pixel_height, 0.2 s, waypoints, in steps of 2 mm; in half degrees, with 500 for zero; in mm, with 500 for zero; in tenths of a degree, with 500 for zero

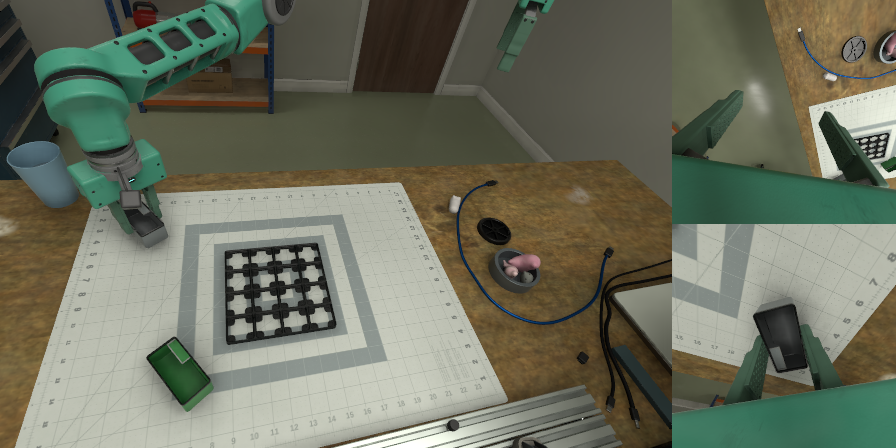R -271 486 394, 1 100 0, -67 1 -75, 41. L 371 230 696, 0 100 0, -31 0 -95, 104. Base. Camera 1414, 11 74 66, 99 -14 0

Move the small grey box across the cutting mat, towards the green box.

R142223463500500500521 L504052592 B500500500
